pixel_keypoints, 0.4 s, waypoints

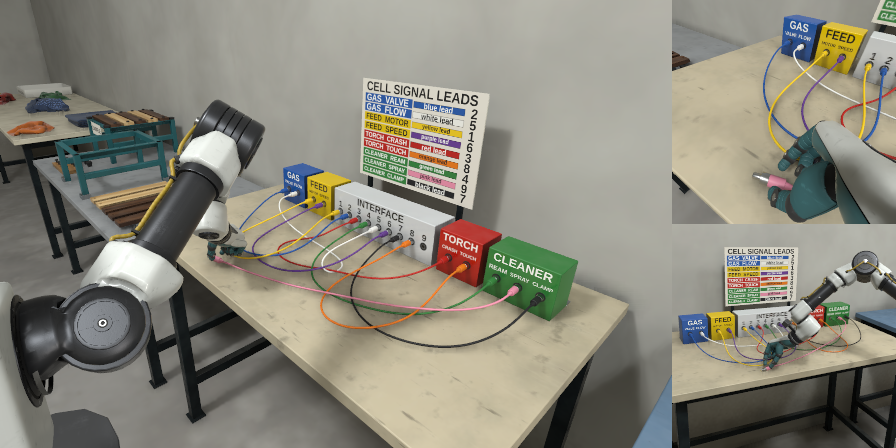R -313 78 1161, -43 67 61, 55 -34 76, 10, tips 15 29 124, 15 65 125, 6 44 75, -10 40 66, -21 39 59. Base. Camera 587, 1 -91 -42

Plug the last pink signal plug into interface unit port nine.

R395505505380552508385546503t500500500i500499499m500500500r501500500l500500500 B500500500
